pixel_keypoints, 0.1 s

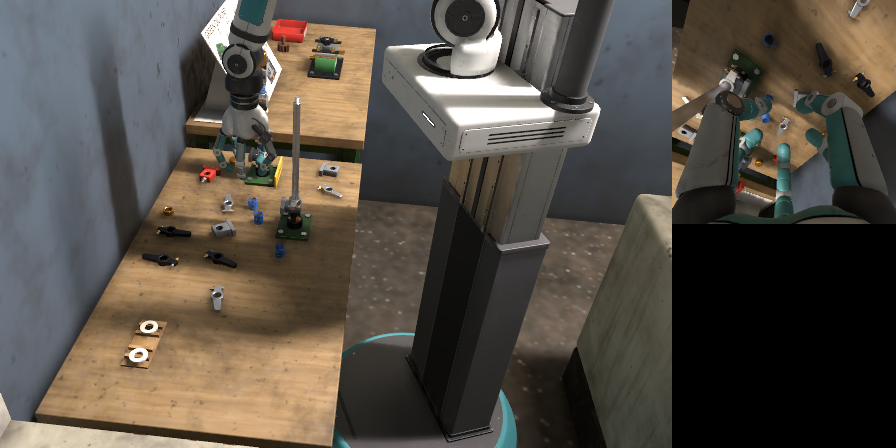R -199 -131 1397, -6 80 60, -92 -27 28, 57, tips 0 -37 147, 35 -11 147, 22 30 146, -21 30 147, -35 -11 146. Base. Camera 937, 6 -80 -60

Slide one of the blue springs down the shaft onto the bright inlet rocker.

R409341501428420501395406502t500500500i501500500m500500500r500500500l500500500 B500500500
